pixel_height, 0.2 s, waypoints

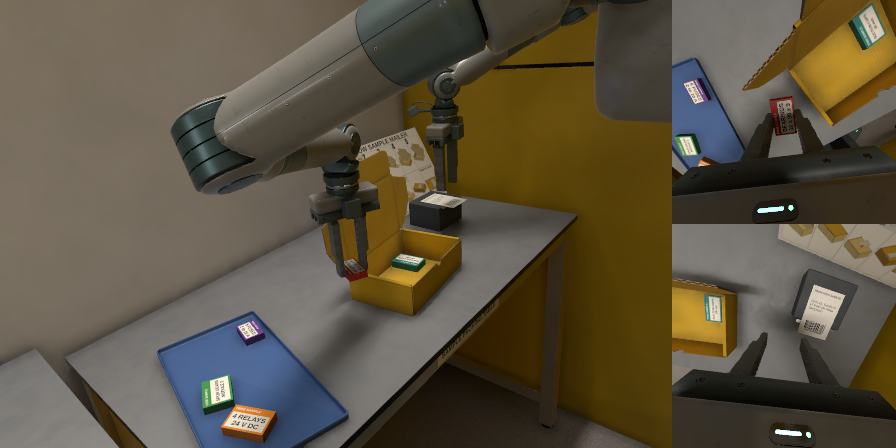R 252 421 1227, 0 100 1, 60 -1 80, 61. L -21 455 863, 0 100 0, 93 0 38, 39. Base. Camera 584, -5 38 92, 99 12 0

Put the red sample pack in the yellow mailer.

R446181163499499500500 L372243129500441500488 B500500500
